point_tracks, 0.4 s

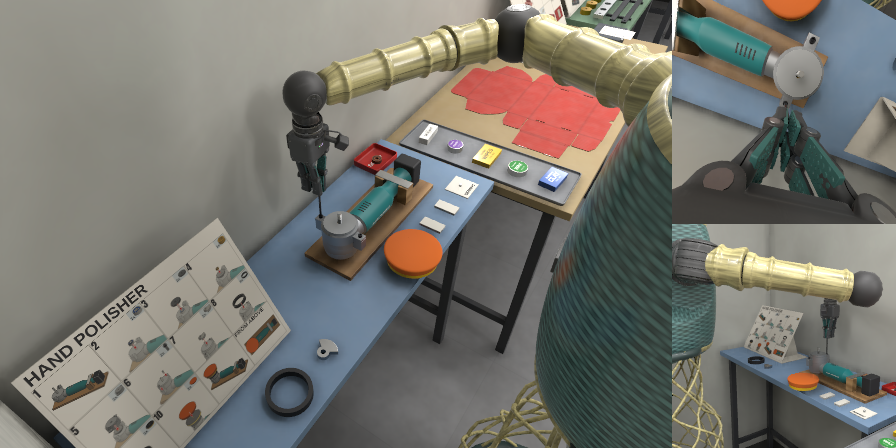R -51 -90 1133, 4 71 70, -50 62 -60, 4. Base. Camera 929, -4 -71 -71
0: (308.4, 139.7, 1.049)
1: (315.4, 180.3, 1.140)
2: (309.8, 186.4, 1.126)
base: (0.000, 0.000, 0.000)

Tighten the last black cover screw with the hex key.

0: (311.9, 139.4, 1.053)
1: (319.8, 181.8, 1.140)
2: (311.4, 183.8, 1.136)
